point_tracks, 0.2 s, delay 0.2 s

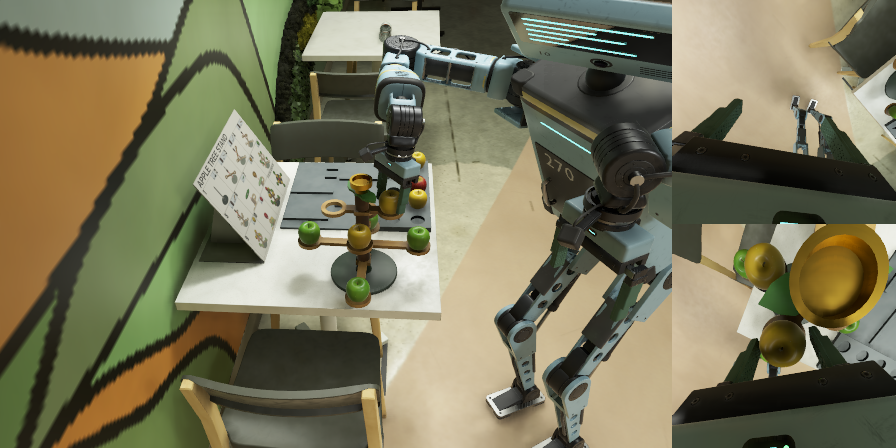R 132 -54 1327, -9 84 54, -55 -49 68, 67. L 361 86 789, 5 79 62, -39 -55 74, 110. Base. Camera 1749, -5 -79 -61
0: (397.2, 155.6, 1.263)
1: (401.1, 209.0, 1.298)
2: (378.8, 192.4, 1.357)
10: (607.2, 216.9, 0.715)
11: (555.1, 256.2, 0.837)
12: (621.4, 313.4, 0.741)
base: (0.000, 0.000, 0.000)

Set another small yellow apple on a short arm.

0: (398.6, 146.7, 1.253)
1: (403.4, 201.2, 1.286)
2: (379.3, 184.0, 1.348)
10: (607.3, 216.8, 0.715)
11: (555.2, 256.1, 0.837)
12: (621.4, 313.3, 0.741)
